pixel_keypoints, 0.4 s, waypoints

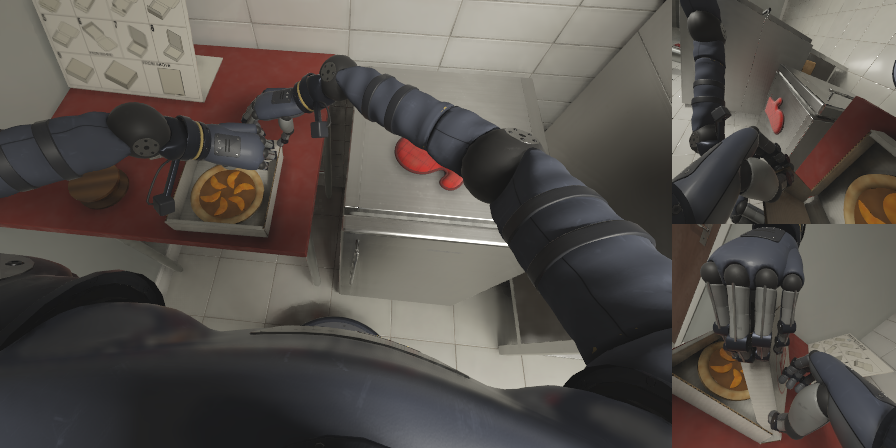R -151 -190 669, -29 37 88, -95 -19 -24, 39, tips 15 19 125, 21 74 125, 4 74 125, -13 75 122, -28 77 110. L -155 -124 602, 5 -11 99, -100 -8 4, 0, tips 15 -40 123, 21 -52 126, 4 -52 125, -12 -52 121, -28 -49 110. Base. Head 11 66. Camera 1523, 0 -41 -91

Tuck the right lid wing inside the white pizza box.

R439312501445375499421366502t500503500i500498500m500498500r500497500l500498500 L399395499t504471484i499520491m501508496r500502499l500500500 B500500500
